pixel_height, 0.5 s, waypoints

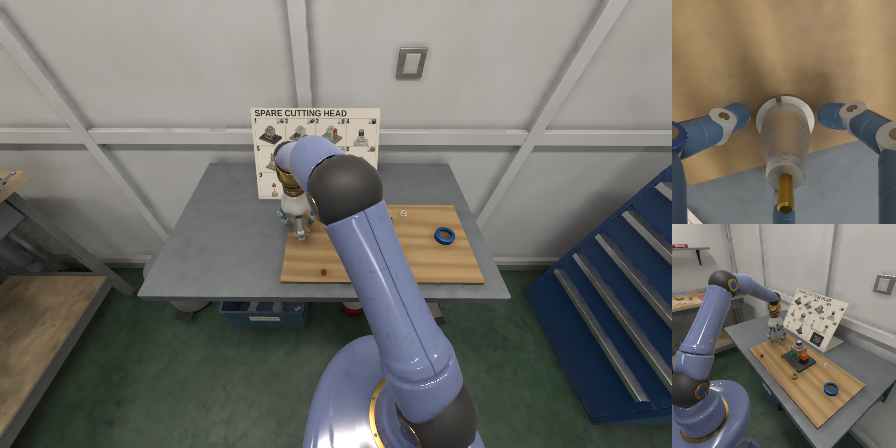R -109 606 523, 0 100 0, -77 0 -64, 58, tips 0 -37 147, 32 19 146, -32 18 147. Base. Camera 647, 0 75 66, 100 0 0

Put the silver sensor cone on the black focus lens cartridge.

R300225041500500500486t500508500i494496500m507496500 B500500500
